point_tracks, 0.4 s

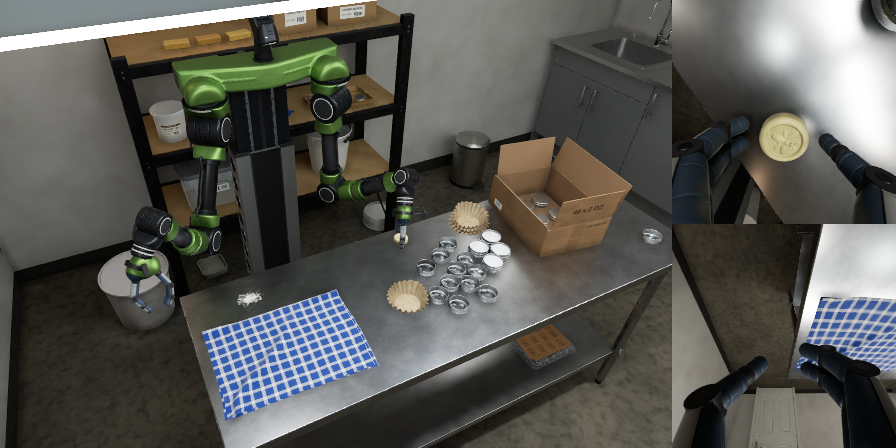R -503 226 1391, 25 92 30, 82 -36 45, 34, tips 0 -26 145, 12 25 147, -12 25 147. L 250 49 1886, 0 77 64, -8 64 -77, 76, tips 0 47 145, 12 -46 147, -12 -46 147. Camera 1241, 0 -78 -63
0: (141.3, 264.8, 1.355)
1: (147.3, 307.1, 1.379)
2: (166.0, 298.8, 1.403)
3: (0.000, -0.026, 0.145)
4: (0.012, 0.025, 0.147)
5: (-0.012, 0.025, 0.147)
10: (403.0, 211.2, 1.810)
11: (400.6, 244.2, 1.850)
12: (400.1, 227.8, 1.923)
13: (0.000, 0.047, 0.145)
14: (0.012, -0.046, 0.147)
15: (-0.012, -0.046, 0.147)

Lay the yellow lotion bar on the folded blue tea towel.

3: (0.000, -0.026, 0.146)
10: (402.9, 211.2, 1.810)
11: (400.5, 243.2, 1.853)
12: (400.1, 228.7, 1.919)
13: (0.000, 0.041, 0.145)
14: (0.012, -0.041, 0.147)
15: (-0.012, -0.041, 0.147)
